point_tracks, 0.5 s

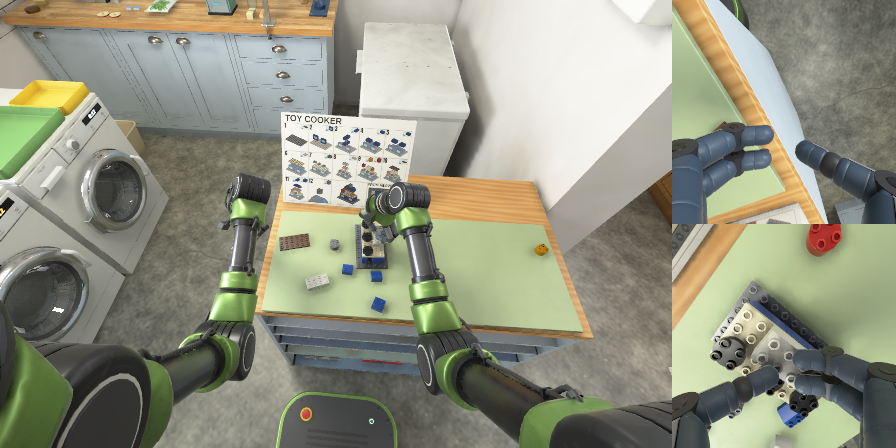R 122 29 915, 2 57 82, 70 58 -42, 11, tips 0 -13 127, 12 15 130, -12 16 129. L -255 17 920, 0 57 82, -82 -47 33, 18, tips 0 18 129, 12 -17 130, -12 -17 130. Base. Camera 853, 0 -56 -83
0: (379.7, 208.1, 0.816)
1: (371.8, 229.5, 0.921)
2: (379.7, 235.7, 0.908)
3: (0.000, -0.013, 0.127)
4: (0.012, 0.015, 0.130)
5: (-0.012, 0.016, 0.129)
10: (240.2, 203.9, 0.821)
11: (245.9, 225.6, 0.926)
12: (255.2, 231.6, 0.914)
13: (0.000, 0.018, 0.129)
14: (0.012, -0.017, 0.130)
15: (-0.012, -0.017, 0.130)
base: (0.000, 0.000, 0.000)

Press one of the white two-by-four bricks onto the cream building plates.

0: (381.3, 207.9, 0.812)
1: (371.9, 228.7, 0.919)
2: (380.6, 235.7, 0.905)
3: (0.000, -0.015, 0.127)
4: (0.012, 0.017, 0.130)
5: (-0.012, 0.017, 0.130)
10: (240.6, 203.5, 0.823)
11: (246.2, 225.2, 0.928)
12: (255.4, 231.1, 0.915)
15: (-0.012, -0.017, 0.131)
